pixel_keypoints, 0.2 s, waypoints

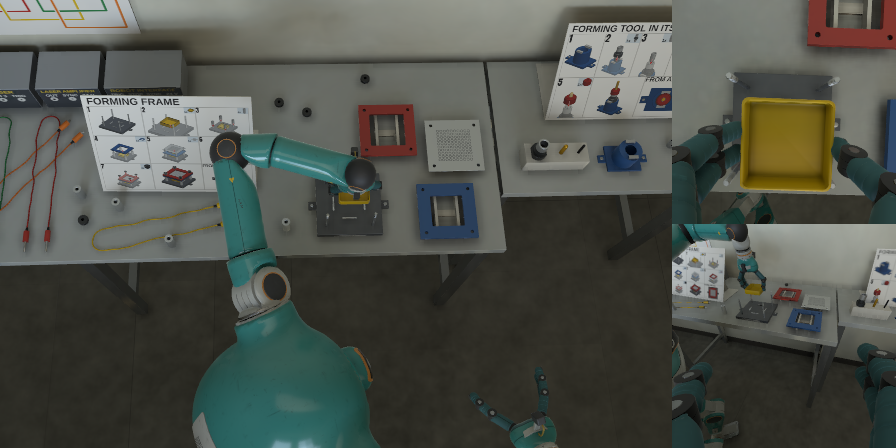R 363 345 1447, -28 -67 69, 95 -30 10, 126, tips 0 -75 146, 12 74 147, -12 74 147. L 44 -93 1767, -5 8 100, 100 -1 5, 74, tips 0 49 146, 12 -43 146, -12 -43 147. Base. Camera 1784, 4 -33 -94

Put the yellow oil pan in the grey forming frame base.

R697817500 L517447528529456525500456526t500482498i500514498m500515499
